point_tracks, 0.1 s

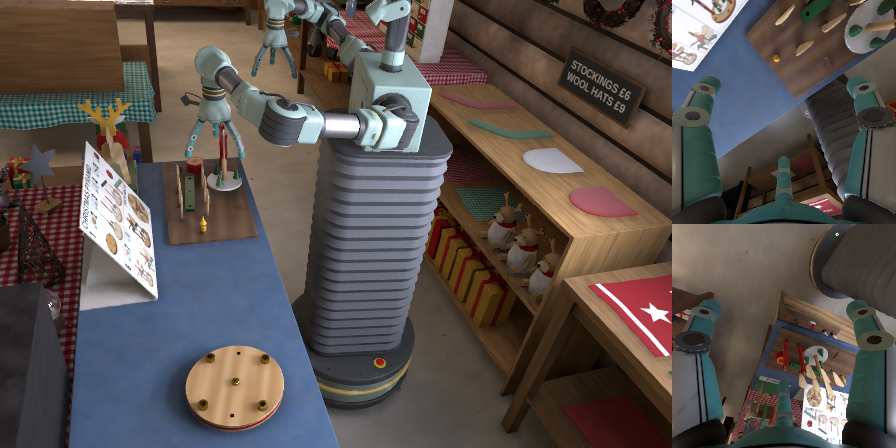R -225 -556 1947, -11 80 59, 15 60 -78, 142, tips 0 -82 147, 71 41 147, -71 41 147. L -338 -218 1515, -11 80 59, -15 -60 78, 142, tips 0 82 147, 71 -41 147, -71 -41 147. Base. Camera 1066, 10 -80 -59
0: (273.9, 35.0, 1.876)
1: (271.2, 60.3, 2.011)
2: (274.1, 77.3, 1.884)
3: (0.000, -0.082, 0.147)
4: (0.071, 0.041, 0.147)
5: (-0.071, 0.041, 0.147)
10: (213.3, 105.6, 1.444)
11: (214.9, 131.7, 1.578)
12: (213.7, 160.1, 1.452)
13: (0.000, 0.082, 0.147)
14: (0.071, -0.041, 0.147)
15: (-0.071, -0.041, 0.147)
base: (0.000, 0.000, 0.000)

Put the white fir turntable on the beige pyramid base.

0: (270.7, 35.6, 1.884)
1: (268.5, 61.0, 2.018)
2: (271.2, 77.6, 1.891)
10: (209.4, 105.3, 1.451)
11: (211.7, 131.7, 1.585)
12: (210.3, 159.6, 1.457)
base: (0.039, -0.023, -0.058)
